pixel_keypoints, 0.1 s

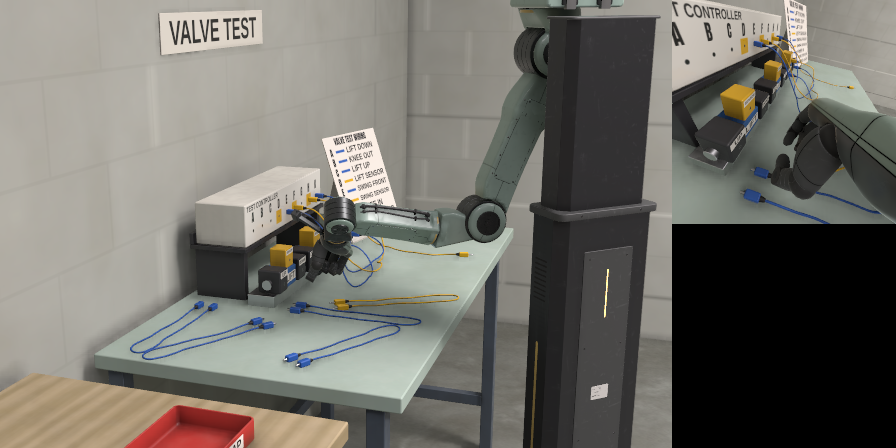R -53 135 2224, -39 84 38, 36 -24 90, 8, tips 22 37 128, 24 76 130, 8 52 89, -13 48 80. Base. Camera 748, -1 -97 -24

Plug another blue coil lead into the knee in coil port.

R492539483473603484476599481t499499500i500500500m500500500r500500499 B500500500
